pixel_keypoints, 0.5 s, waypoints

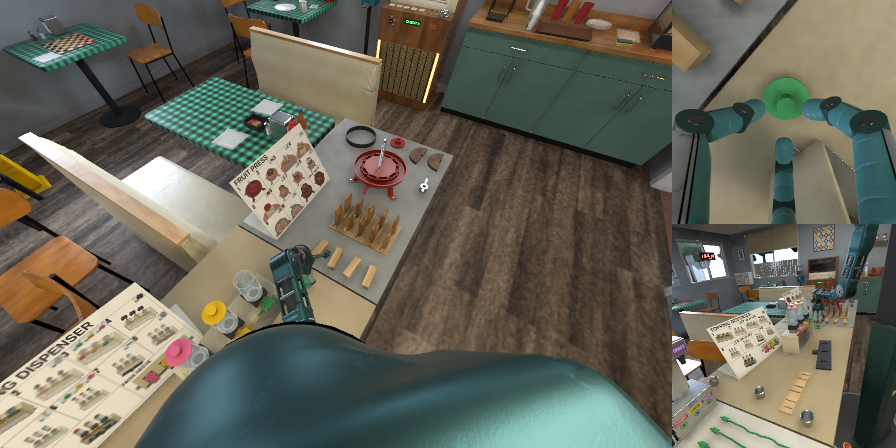R -118 185 917, 0 58 82, -27 79 -56, 40, tips 0 -28 153, 24 14 153, -24 14 152. Base. Head -25 55. Camera 923, 0 -57 -82

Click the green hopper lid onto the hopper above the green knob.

R463561533469574526465592533t500502500i500499500m501500501 B500500500
